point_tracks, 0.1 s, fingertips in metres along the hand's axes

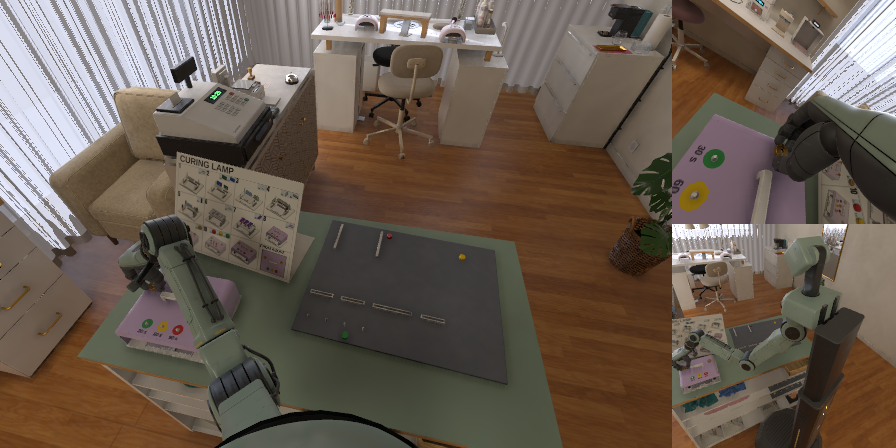R -467 154 833, -3 69 72, -91 -32 26, 16, tips 19 38 148, 31 74 150, 8 74 149, -14 50 71. Base. Camera 816, 0 -70 -72
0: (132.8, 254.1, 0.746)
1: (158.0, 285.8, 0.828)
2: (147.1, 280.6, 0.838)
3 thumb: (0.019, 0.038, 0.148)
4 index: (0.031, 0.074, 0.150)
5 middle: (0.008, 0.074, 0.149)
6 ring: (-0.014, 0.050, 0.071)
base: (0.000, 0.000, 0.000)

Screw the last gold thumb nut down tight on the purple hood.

0: (131.9, 254.9, 0.745)
1: (154.3, 285.9, 0.828)
2: (150.0, 280.9, 0.838)
3 thumb: (0.021, 0.049, 0.145)
4 index: (0.030, 0.068, 0.148)
5 middle: (0.008, 0.068, 0.147)
6 ring: (-0.014, 0.051, 0.068)
